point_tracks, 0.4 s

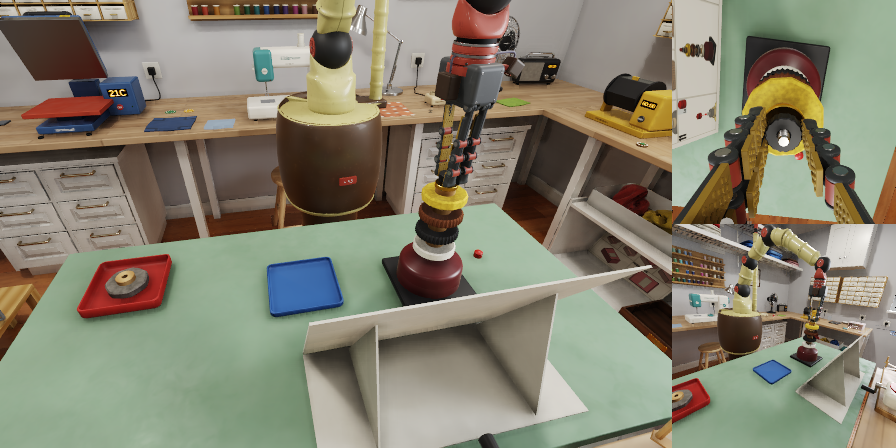R 202 -97 620, -1 82 57, -37 -53 76, 30. Base. Camera 547, 0 -82 -57
0: (462.6, 99.5, 0.552)
1: (457.1, 174.3, 0.602)
2: (439.8, 162.8, 0.639)
base: (0.000, 0.000, 0.000)

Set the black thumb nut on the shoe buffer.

0: (462.6, 100.9, 0.554)
1: (446.7, 171.5, 0.615)
2: (449.6, 167.2, 0.630)
